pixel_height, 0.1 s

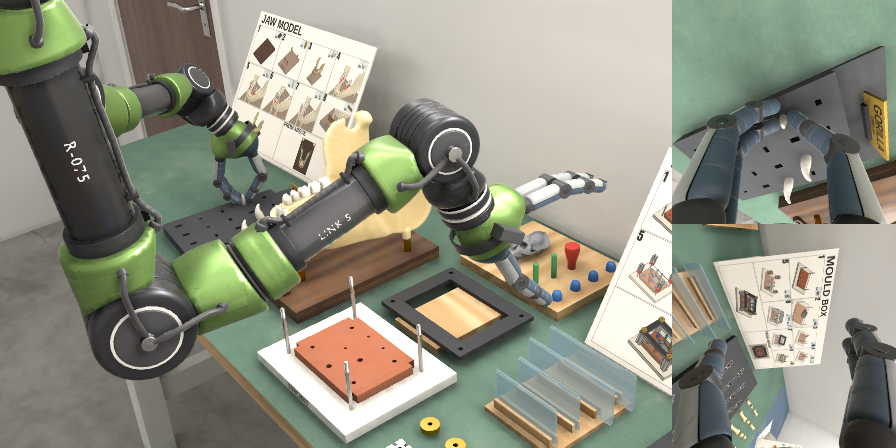R 216 548 883, 81 48 34, 41 -87 27, 126, tips 0 -75 146, 12 74 147, -12 74 147. L -257 772 1510, 0 100 0, 100 0 -2, 6, tips 0 11 145, 12 -13 147, -12 -11 146. Base. Camera 809, -5 49 87, 100 10 0

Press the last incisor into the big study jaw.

R563240261t500500500i500500500m500500500 L242194037500500500494t500495499i500500500m500505498 B500500500
